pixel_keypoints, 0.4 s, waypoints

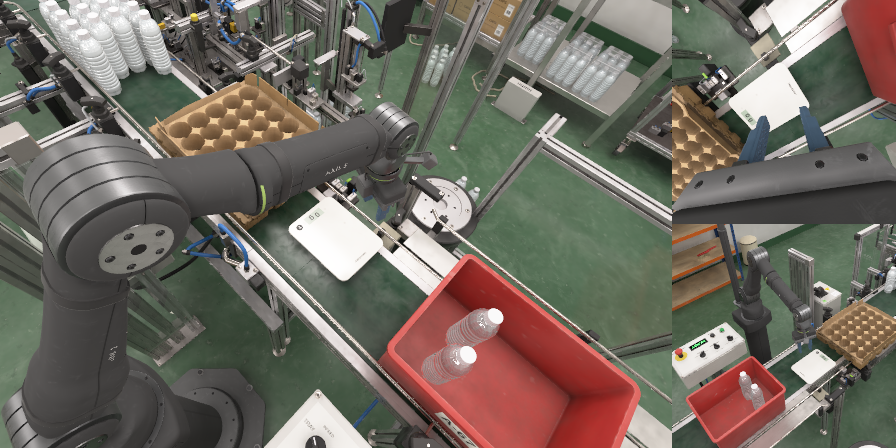R 84 -40 753, -1 48 87, 45 79 -43, 44. Camera 846, 9 -51 -85

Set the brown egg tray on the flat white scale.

R490365598482405581497433587
